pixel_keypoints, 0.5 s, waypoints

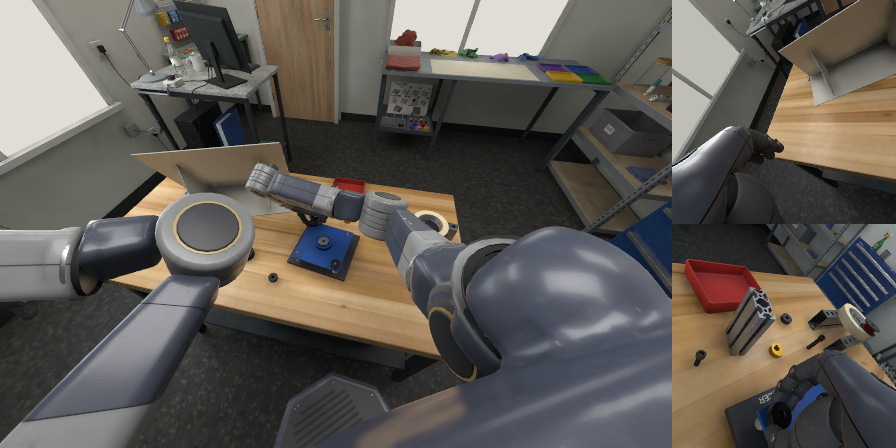R -74 -9 756, 0 64 77, 95 -23 19, 20, tips 15 28 124, 24 63 125, 6 64 125, -10 40 62, -21 39 57. L -454 81 348, 0 65 76, 50 66 -56, 96, tips 15 12 123, 21 -106 124, 4 -106 125, -13 -107 122, -28 -104 102. Base. Head -30 50. Camera 1438, 0 -65 -76

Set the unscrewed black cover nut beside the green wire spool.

R473454500476498495478490505t502517495i499492497m500493497r500500496l500500497 L116503498 B500500500
